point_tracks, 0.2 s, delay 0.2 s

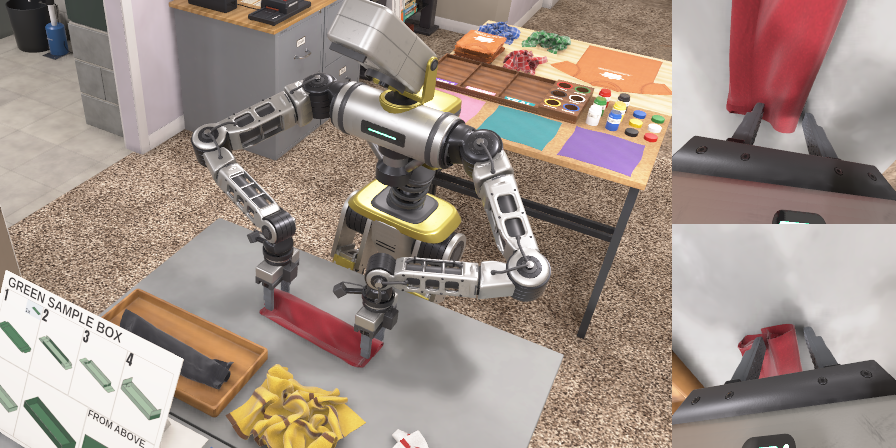R -139 173 1638, -6 80 60, 52 -49 71, 55. L 81 265 1532, -5 81 59, 51 -49 71, 54. Base. Camera 1952, 5 -80 -59
0: (277.0, 257.1, 1.566)
1: (267.2, 305.1, 1.611)
2: (285.3, 287.4, 1.664)
10: (376.3, 302.7, 1.461)
11: (379.4, 332.5, 1.558)
12: (363.6, 353.0, 1.505)
base: (0.000, 0.000, 0.000)

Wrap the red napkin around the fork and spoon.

0: (276.8, 258.2, 1.568)
1: (268.3, 304.7, 1.617)
2: (284.0, 289.4, 1.663)
10: (376.1, 303.4, 1.462)
11: (378.6, 334.0, 1.557)
12: (364.8, 352.2, 1.510)
